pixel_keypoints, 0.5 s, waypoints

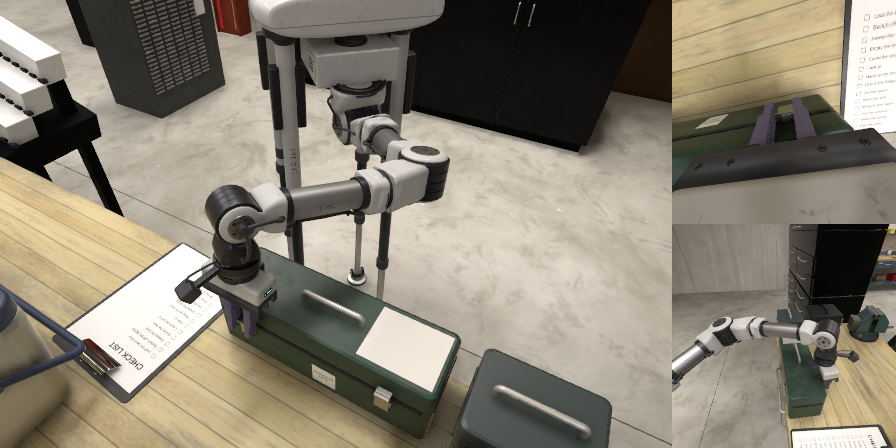R -157 169 713, -7 82 57, -86 -34 37, 24. Camera 703, 0 -75 -67

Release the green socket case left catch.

R397586493410673495393659492
